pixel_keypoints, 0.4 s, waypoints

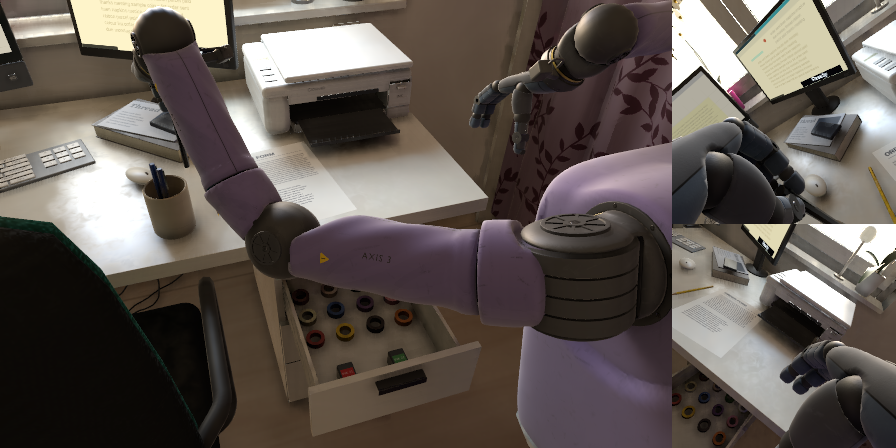R 257 -144 793, -16 83 53, -39 -55 74, 83, tips 17 -9 105, 26 90 107, 7 90 107. L -264 -192 810, -7 61 79, 56 67 -48, 0, tips 17 -30 105, 26 -45 107, 7 -45 107. Camera 977, 0 -77 -64

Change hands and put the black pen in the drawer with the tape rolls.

R661263548651390540614356528t500508502i500496500m500498501 L367249493397342501391333502t500493498i500505498m500502499
